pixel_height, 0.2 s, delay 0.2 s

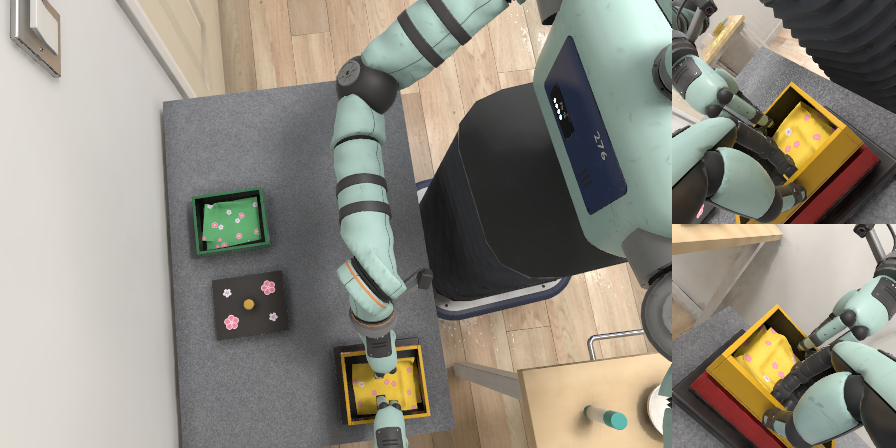R 57 836 -26, 1 100 0, 9 0 -100, 0, tips 13 34 103, 18 46 104, 4 47 104. L 66 833 -127, 0 100 1, 10 1 -100, 0, tips 14 -34 103, 18 -46 104, 4 -47 105. Base. Camera 918, -2 98 21, 100 2 0

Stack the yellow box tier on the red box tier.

R380350079500500500500t502517492i499491496m500496498 L387417081t502484493i499510496m500504498 B500500500
